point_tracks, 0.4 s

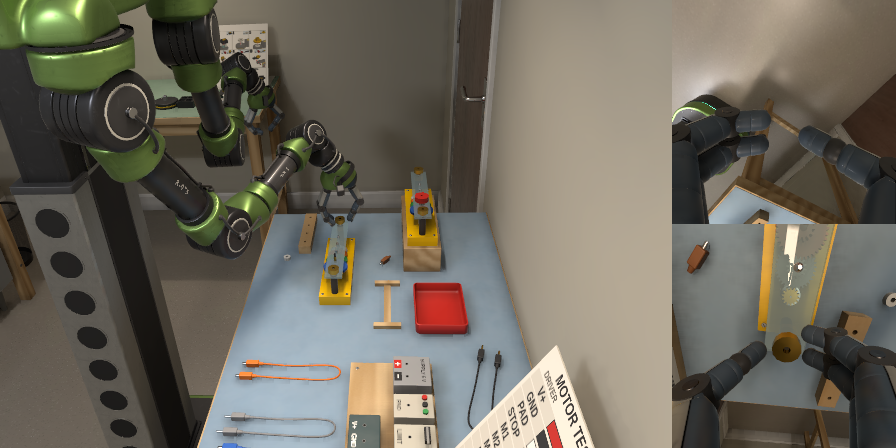R 12 -18 1499, 5 86 51, -99 13 -11, 31, tips 0 -24 145, 12 24 147, -12 23 147. L -229 -297 1906, 5 86 51, 88 -28 38, 22, tips 0 20 130, 12 -19 130, -12 -19 131. Base. Camera 851, -5 -86 -51
0: (337.3, 173.7, 1.438)
1: (349.5, 214.8, 1.502)
2: (330.0, 217.3, 1.496)
3: (0.000, -0.024, 0.145)
4: (0.012, 0.024, 0.147)
5: (-0.012, 0.023, 0.147)
10: (260.1, 95.9, 1.845)
11: (270.4, 130.3, 1.914)
12: (258.5, 133.1, 1.899)
13: (0.000, 0.020, 0.130)
14: (0.012, -0.019, 0.130)
15: (-0.012, -0.019, 0.131)
base: (0.000, 0.000, 0.000)

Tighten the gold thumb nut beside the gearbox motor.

0: (337.6, 173.8, 1.438)
1: (348.6, 213.3, 1.509)
2: (331.2, 218.8, 1.490)
3: (0.000, -0.024, 0.146)
4: (0.012, 0.023, 0.147)
5: (-0.012, 0.024, 0.147)
10: (260.1, 95.9, 1.845)
11: (270.5, 130.2, 1.914)
12: (258.4, 133.1, 1.898)
